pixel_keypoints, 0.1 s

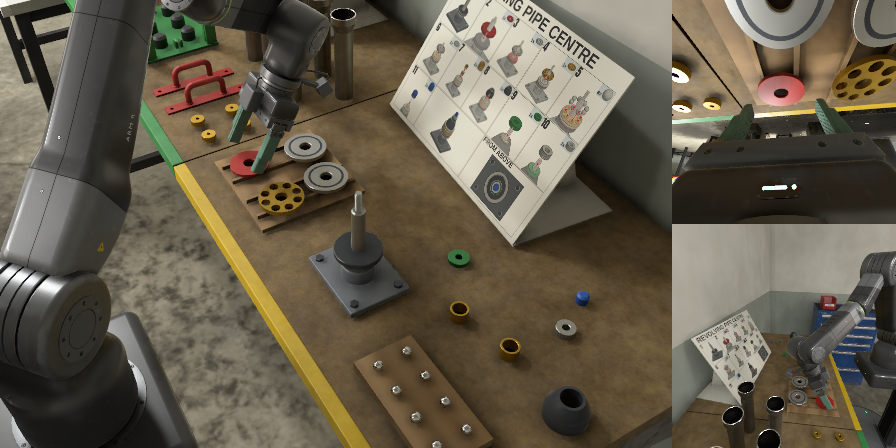R -151 -125 1228, -42 80 43, 49 60 -64, 87. Base. Camera 809, -2 -72 -69

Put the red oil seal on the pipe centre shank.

R438300503399370502423417505 B500500500
